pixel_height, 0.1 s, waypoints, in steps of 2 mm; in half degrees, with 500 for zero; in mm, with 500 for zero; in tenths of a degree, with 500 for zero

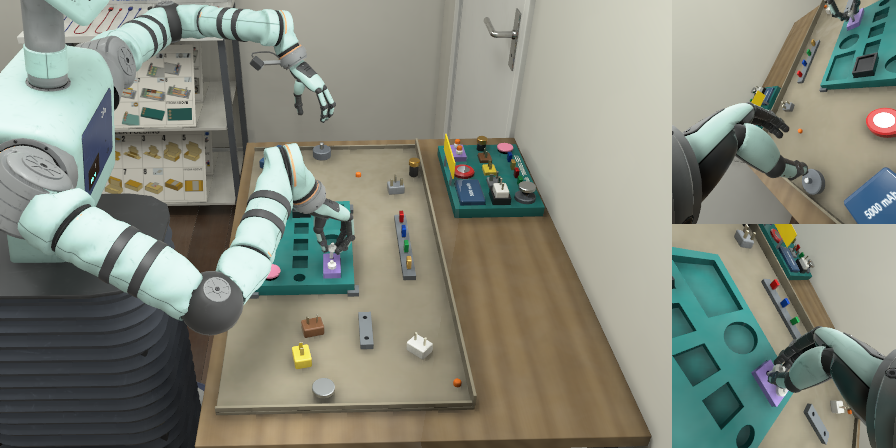R -16 800 1027, -7 99 -10, 96 9 27, 9, tips 13 28 105, 17 50 105, 4 49 106. L -61 721 1412, 0 100 0, -86 0 51, 49, tips 13 -8 105, 18 -70 106, 4 -70 106. Base. Camera 1670, -1 59 81, 100 1 0

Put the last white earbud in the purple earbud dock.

R332246434500500500491t500507498i500496499m500496499 L311113474500500500501t500500500i500501500m499499500 B500501500
